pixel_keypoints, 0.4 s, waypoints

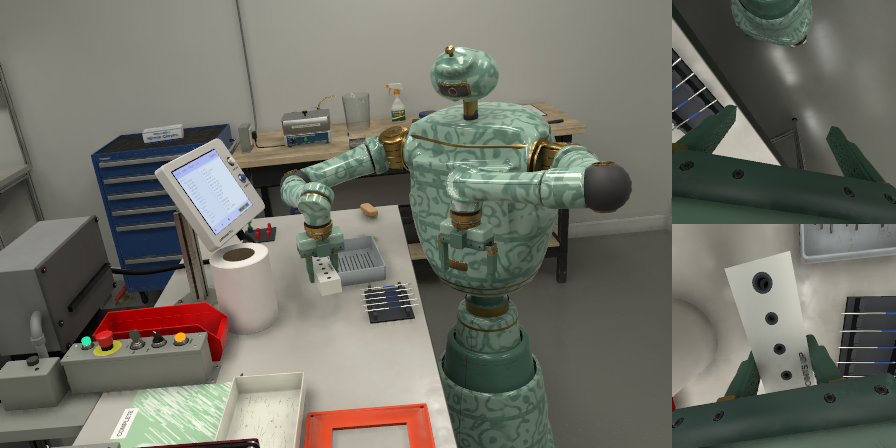R -32 129 1513, 7 88 46, 96 -19 20, 50. L 302 110 1367, 11 92 37, 74 18 -65, 110. Base. Camera 769, -11 -92 -37

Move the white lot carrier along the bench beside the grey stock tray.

R482478593477537595498534585 L628498500655580500606560500 B500500500
